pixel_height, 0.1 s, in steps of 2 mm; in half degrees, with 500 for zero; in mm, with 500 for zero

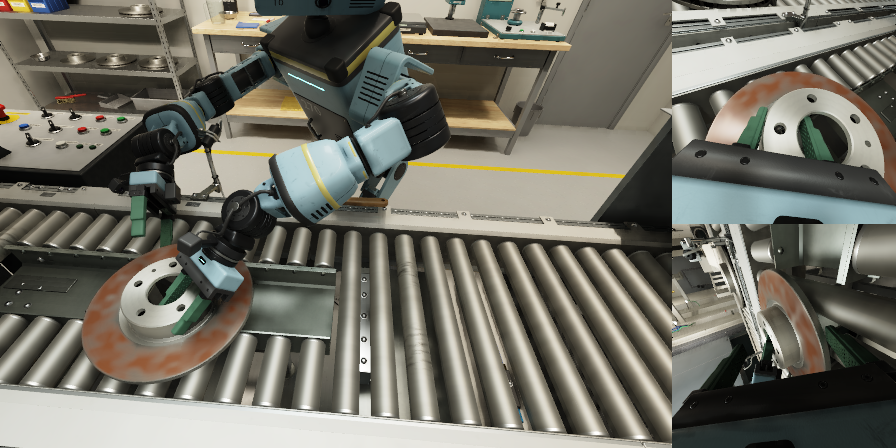R -343 440 425, 16 48 -86, -9 88 47, 110. L -256 466 276, -58 58 -57, -71 -1 71, 46. Camera 1402, 2 68 74, 100 -3 0

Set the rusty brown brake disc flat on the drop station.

R153235485499500499500 L167303481497501503490
